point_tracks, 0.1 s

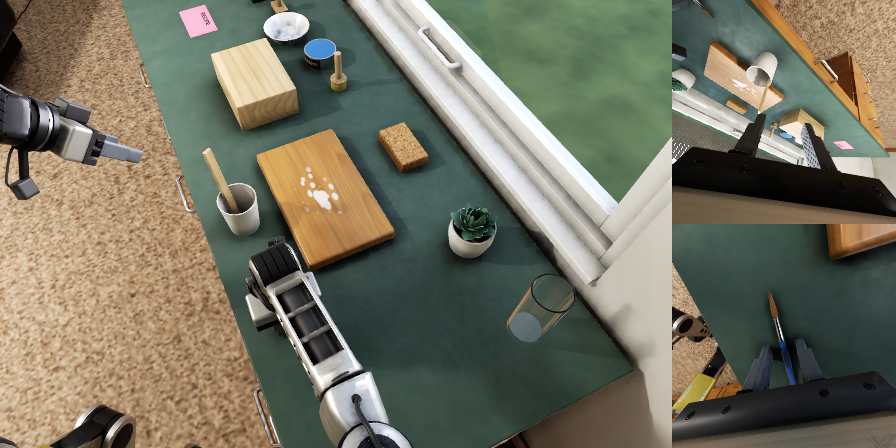R -78 174 860, 3 54 84, 93 -33 18, 33. L -334 -117 763, 44 8 89, -80 -41 43, 50. Camera 829, -3 -54 -84
0: (282.3, 294.2, 0.759)
1: (275.9, 328.4, 0.855)
2: (304.5, 317.2, 0.865)
10: (45.0, 128.1, 0.656)
11: (106.3, 140.0, 0.778)
12: (134.0, 155.5, 0.748)

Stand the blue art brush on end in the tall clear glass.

0: (282.3, 294.4, 0.760)
1: (275.9, 328.6, 0.856)
2: (304.5, 317.4, 0.865)
10: (44.9, 127.9, 0.656)
11: (106.2, 139.8, 0.778)
12: (133.9, 155.3, 0.748)
